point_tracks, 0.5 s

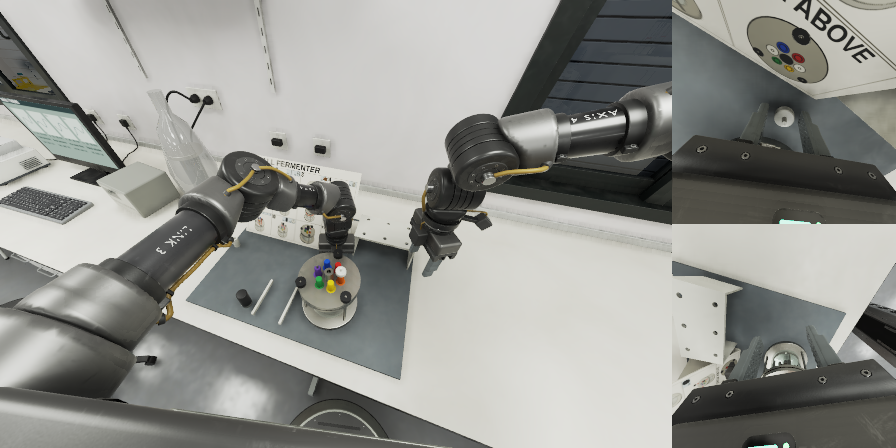R 203 85 534, 0 70 72, 19 70 -68, 60. L 1 129 783, 0 70 72, 100 0 0, 43. Base. Camera 682, 0 -70 -72
0: (436.3, 223.5, 0.448)
1: (412.7, 245.5, 0.562)
2: (427.8, 272.9, 0.507)
10: (335.6, 237.5, 0.697)
11: (344.3, 259.8, 0.783)
12: (326.4, 259.8, 0.783)
base: (0.000, 0.000, 0.000)

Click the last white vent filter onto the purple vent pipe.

0: (436.1, 223.5, 0.448)
1: (412.6, 245.5, 0.562)
2: (427.7, 272.9, 0.507)
10: (335.4, 237.5, 0.697)
11: (338.7, 259.8, 0.783)
12: (331.7, 259.8, 0.783)
